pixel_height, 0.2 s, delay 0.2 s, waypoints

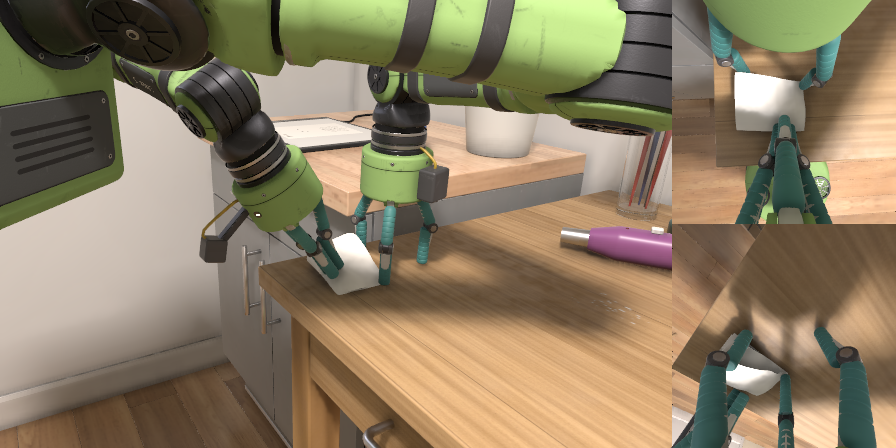R 71 276 639, -2 100 5, 95 0 31, 78. L -3 261 590, 47 85 24, 77 -27 -58, 2. Camera 286, 0 33 94, 100 -1 0

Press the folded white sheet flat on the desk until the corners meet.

R388261009500500500499 L327270017500498500498
